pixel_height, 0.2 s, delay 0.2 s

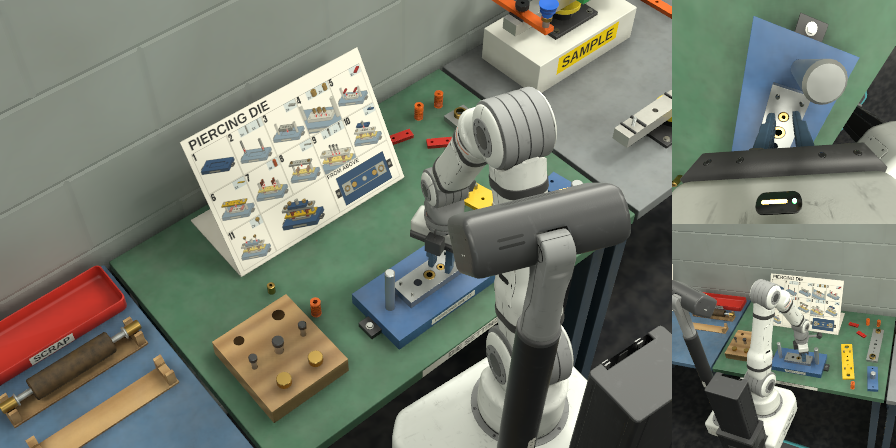R 131 1497 1161, 0 100 0, 87 0 -48, 24. Base. Camera 1556, -4 76 65, 100 5 0

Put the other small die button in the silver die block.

R440261062500500500505 B500500500
